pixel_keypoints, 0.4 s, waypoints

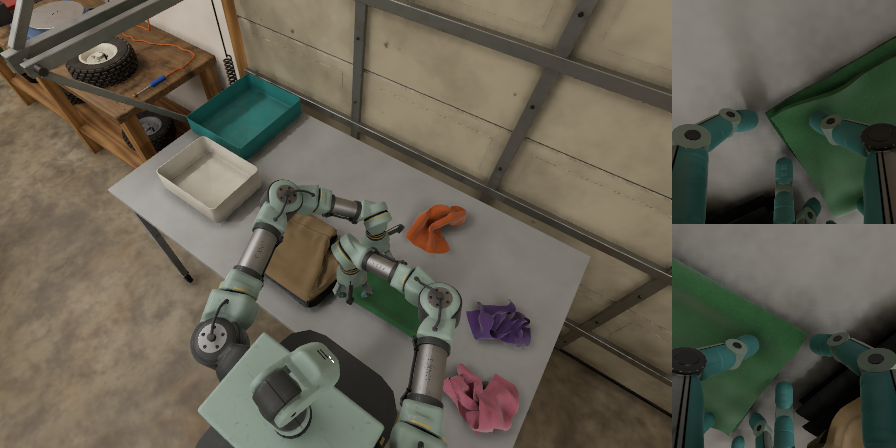R 57 207 1203, 10 57 81, -82 -41 39, 53, tips 0 -34 146, 30 17 147, -30 17 146. L 132 118 1266, 8 60 80, 82 41 -39, 54, tips 0 35 147, 30 -18 147, -30 -17 147. Base. Camera 1959, 0 -56 -83

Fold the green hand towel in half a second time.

R514570502525603503508589500t500500500i500500500m500500500 L538521502547557503530545500t500500500i500500500m500500500 B500500500
